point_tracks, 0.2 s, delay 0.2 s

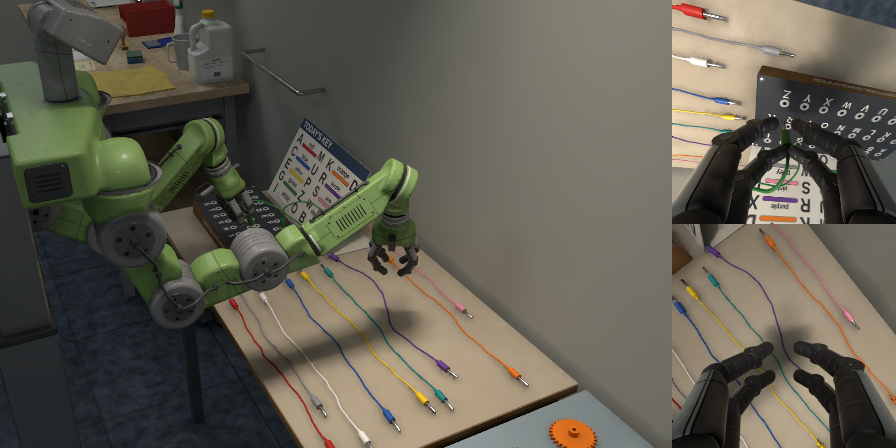R 127 89 1656, 4 68 73, 99 9 -13, 21, tips 18 -18 147, 18 19 147, -18 18 147, -18 -18 147. L -235 -22 1871, 27 71 65, -61 -40 69, 12, tips 18 15 146, 18 -14 148, -18 -3 146, -18 13 148. Base. Camera 1051, 1 -87 -49
0: (393.3, 226.5, 1.569)
1: (383.2, 262.3, 1.659)
2: (401.6, 264.0, 1.654)
3: (0.018, -0.018, 0.147)
4: (0.018, 0.019, 0.147)
5: (-0.018, 0.018, 0.147)
6: (-0.018, -0.018, 0.147)
10: (223.6, 178.5, 1.793)
11: (237.9, 211.8, 1.882)
12: (244.6, 216.9, 1.860)
13: (0.018, 0.015, 0.146)
14: (0.018, -0.014, 0.148)
15: (-0.018, -0.003, 0.146)
16: (-0.018, 0.013, 0.148)
base: (0.000, 0.000, 0.000)

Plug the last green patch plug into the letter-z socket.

0: (393.5, 226.5, 1.569)
1: (383.3, 262.4, 1.659)
2: (401.7, 264.1, 1.654)
3: (0.018, -0.019, 0.147)
5: (-0.018, 0.019, 0.147)
10: (230.1, 185.6, 1.796)
11: (238.3, 219.1, 1.886)
12: (244.9, 225.1, 1.865)
15: (-0.018, 0.013, 0.138)
16: (-0.018, -0.004, 0.141)
